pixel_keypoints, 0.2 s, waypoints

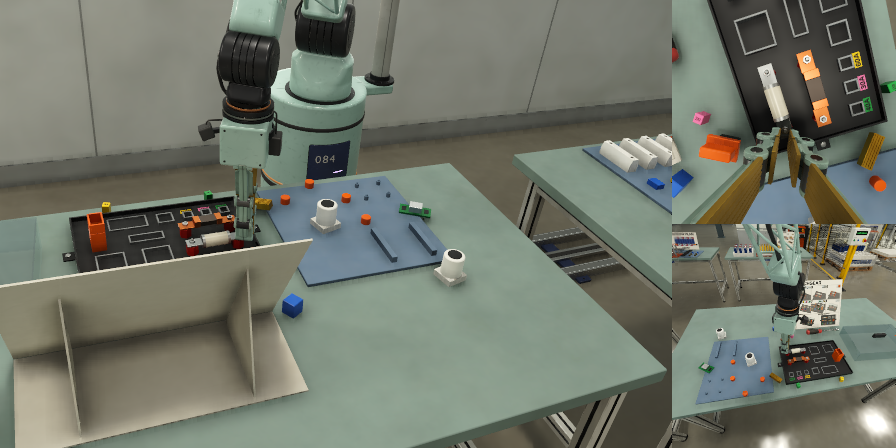R -177 4 1326, -10 82 56, 4 -56 83, 13. Base. Camera 1617, 10 -82 -56

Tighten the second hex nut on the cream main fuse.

R409418506413504508404492503 B500500500
